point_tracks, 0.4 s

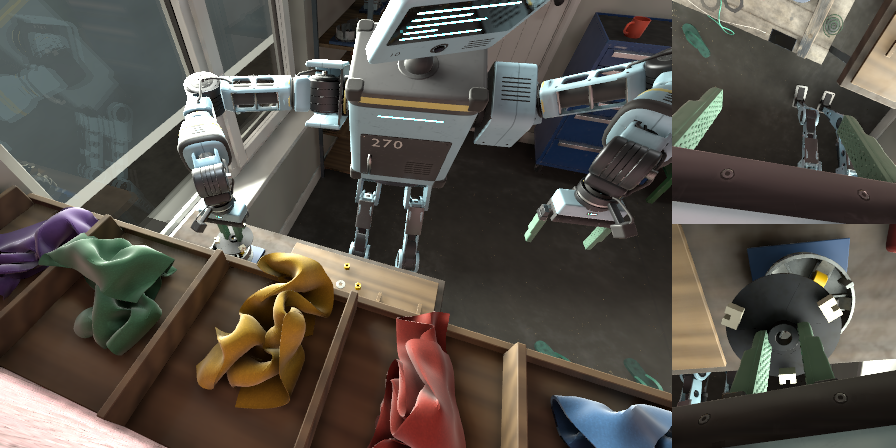R -289 33 923, 0 65 76, -98 -15 13, 27. L 481 32 705, 1 65 76, -98 -13 12, 110. Base. Camera 1685, -1 -65 -76
0: (220.9, 205.5, 0.832)
1: (240.2, 236.0, 0.920)
2: (224.6, 233.4, 0.927)
10: (591.3, 198.8, 0.613)
11: (526.6, 233.9, 0.713)
12: (591.0, 242.1, 0.697)
base: (0.000, 0.000, 0.000)

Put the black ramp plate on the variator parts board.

0: (256.3, 210.1, 0.821)
1: (271.4, 240.3, 0.910)
2: (257.5, 238.0, 0.915)
10: (591.6, 199.0, 0.613)
11: (526.8, 234.1, 0.713)
12: (591.1, 242.2, 0.697)
